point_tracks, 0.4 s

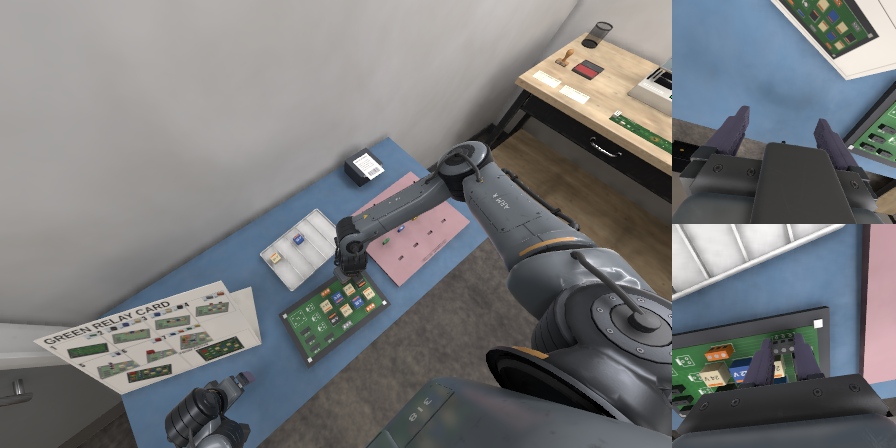R 44 180 840, 0 43 90, 82 -52 24, 30. L -268 450 646, 0 44 90, 68 -66 32, 94. Base. Camera 1738, 0 -43 -90
0: (349.6, 265.9, 0.732)
1: (341.8, 279.6, 0.834)
2: (353.5, 271.4, 0.846)
10: (213.1, 403.8, 0.538)
11: (250.4, 374.7, 0.665)
12: (215.5, 413.0, 0.628)
base: (0.000, 0.000, 0.000)

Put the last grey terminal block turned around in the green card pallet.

0: (349.4, 266.1, 0.741)
1: (342.8, 279.2, 0.844)
2: (352.3, 272.5, 0.854)
10: (213.0, 403.7, 0.538)
11: (250.3, 374.7, 0.665)
12: (215.4, 413.0, 0.628)
